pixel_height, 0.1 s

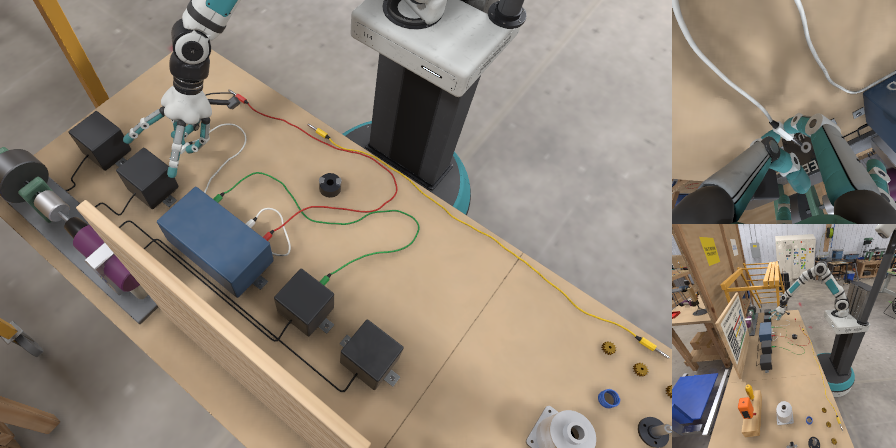R -330 960 719, -24 93 -29, -58 -37 -72, 158, tips 0 28 99, 12 -4 145, 69 96 129, -69 95 130, -12 -3 145. Base. Camera 1008, 1 88 48, 100 -1 0

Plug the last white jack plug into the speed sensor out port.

R181146048502500498500t500500500i494501497m499499501r500499500l506500497 B500500500
